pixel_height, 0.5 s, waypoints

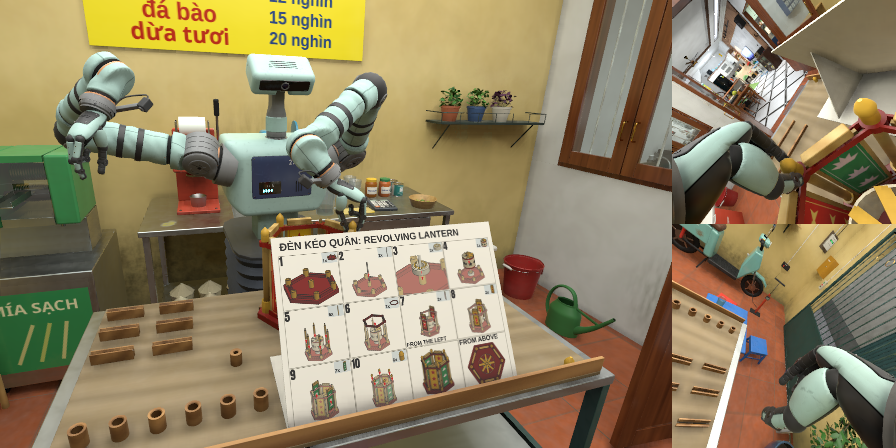R -469 172 759, 0 100 0, -22 0 -98, 20, tips 12 17 104, 13 62 105, 6 36 62. L 48 302 849, 6 100 1, -100 6 1, 5, tips 14 -27 104, 13 -51 106, 6 -38 53. Base. Camera 510, 1 33 94, 100 -3 0

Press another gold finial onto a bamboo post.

R091170338500500500501t500500500i500500500m500500500 L352225211500500500495t500489496i501512496m500500500
